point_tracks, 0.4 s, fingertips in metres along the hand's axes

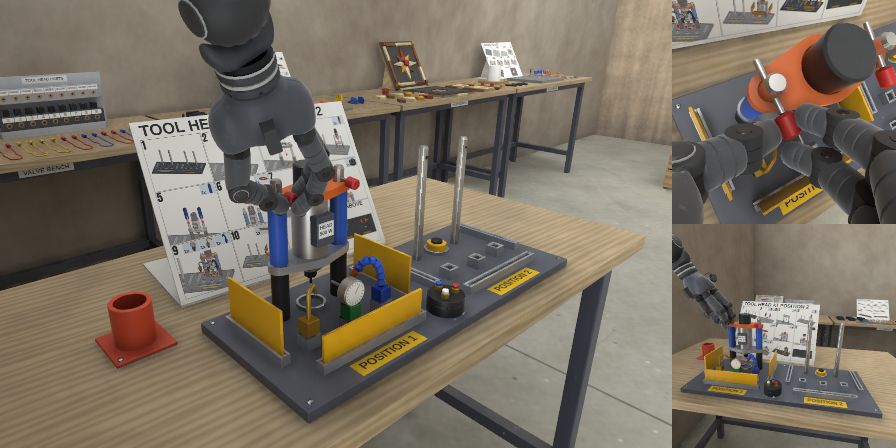R -59 -32 650, 13 61 78, 94 -34 10, 3, tips 0 -13 176, 15 17 178, -15 9 176. Base. Camera 1213, 0 -93 -36
0: (264.4, 124.7, 0.556)
1: (278.8, 200.2, 0.649)
2: (296.2, 194.1, 0.651)
3 thumb: (0.000, -0.013, 0.176)
4 index: (0.015, 0.017, 0.178)
5 middle: (-0.015, 0.009, 0.176)
base: (0.000, 0.000, 0.000)

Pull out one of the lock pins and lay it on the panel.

0: (263.3, 123.1, 0.555)
1: (280.6, 199.9, 0.647)
2: (295.6, 194.3, 0.649)
3 thumb: (0.000, -0.006, 0.173)
4 index: (0.015, 0.006, 0.174)
5 middle: (-0.015, 0.007, 0.175)
